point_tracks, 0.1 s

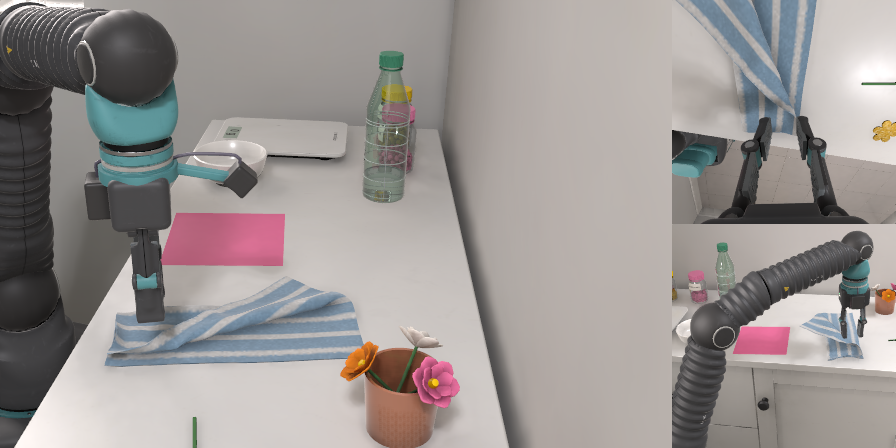R -180 70 757, -2 90 43, 20 43 -88, 30. Camera 460, 3 -90 -43
0: (138.7, 180.6, 0.705)
1: (149.5, 282.2, 0.779)
2: (149.0, 308.4, 0.735)

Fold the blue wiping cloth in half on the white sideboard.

0: (181.7, 147.2, 0.738)
1: (181.9, 248.3, 0.811)
2: (195.1, 270.1, 0.770)
